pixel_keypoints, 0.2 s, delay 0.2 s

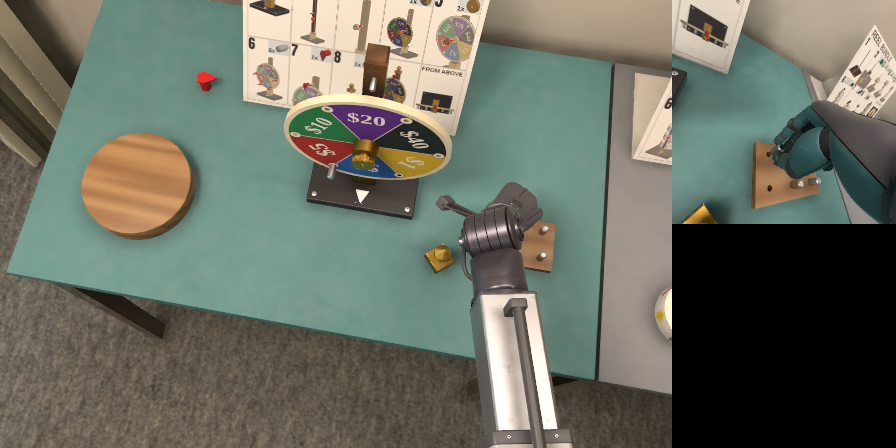R 283 -12 1134, 0 32 95, 65 -72 24, 5, tips 16 39 121, 24 60 122, 6 57 123, -8 29 70, -17 31 62. Base. Camera 1131, 0 -32 -95

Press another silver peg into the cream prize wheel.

R672460452650484464658472460t500506498i500498500m500496498r500500496l501500499 B500500500
